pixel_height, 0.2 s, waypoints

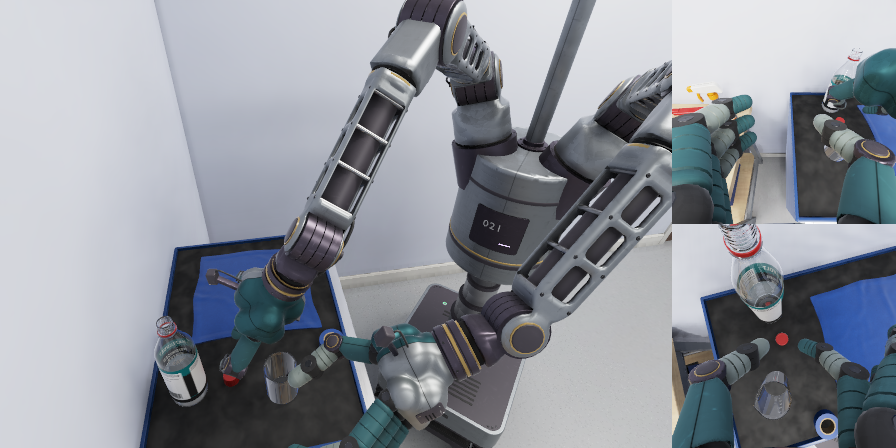R -198 706 493, -49 87 5, 7 -1 100, 49, tips 0 -40 231, 37 164 207, 0 37 234, -37 164 207. L -31 618 305, -88 43 -18, -21 -1 98, 104, tips 0 67 232, 37 -65 235, 0 -65 235, -37 -65 235. Camera 834, 1 61 79, 100 -2 0

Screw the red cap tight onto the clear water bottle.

R232352105498499500501t500500500i500500500m500500500r500500500 L304415212500500500501t500501500i500499500m500499500r500499500
